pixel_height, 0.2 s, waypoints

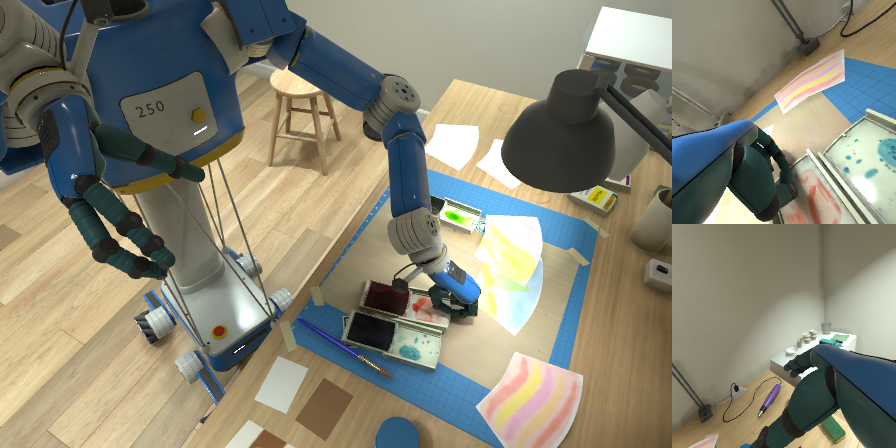R -150 302 294, 75 66 -5, -4 -3 -100, 96, tips 15 -12 123, 21 106 124, 4 106 125. L 228 785 481, 0 100 0, -95 0 30, 0, tips 18 -38 106, 20 -51 107, 7 -43 67. Camera 795, 0 73 68, 100 0 0

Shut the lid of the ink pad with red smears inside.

R176211493 L450305033495502484500t500498500i500503498m500500499
